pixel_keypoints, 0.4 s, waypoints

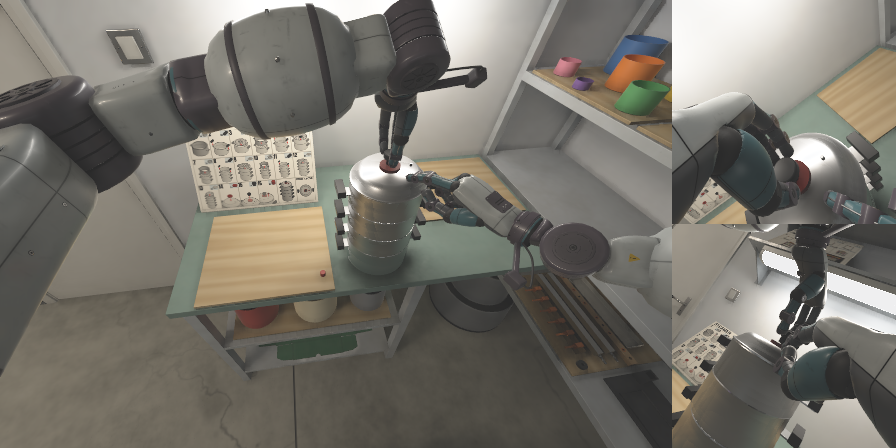R 210 -39 601, -45 5 89, -42 -89 -16, 0, tips 44 96 117, 40 136 150, 7 50 81. L 122 -158 592, 2 69 72, 2 72 -69, 33, tips 21 -31 153, 34 -85 154, 9 -84 155. Base. Head -8 47. Camera 684, 0 -68 -73

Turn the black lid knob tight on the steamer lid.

R641464511594483509591470510t500500500i499483505m500500500 L564307500557400507553383498t500501500i500507500m500502500 B501500500
